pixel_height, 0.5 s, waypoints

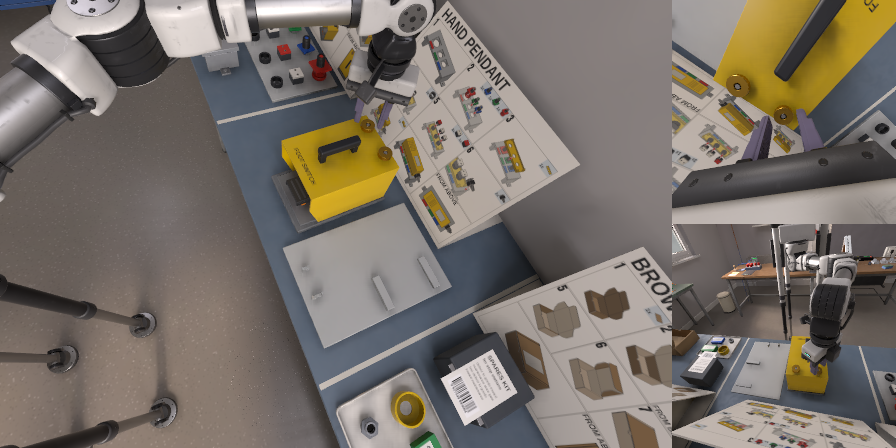R 135 483 446, 2 100 0, -97 1 24, 35. Base. Camera 652, 13 91 40, 99 -14 0

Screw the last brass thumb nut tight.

R361105229512448473525 B499500500
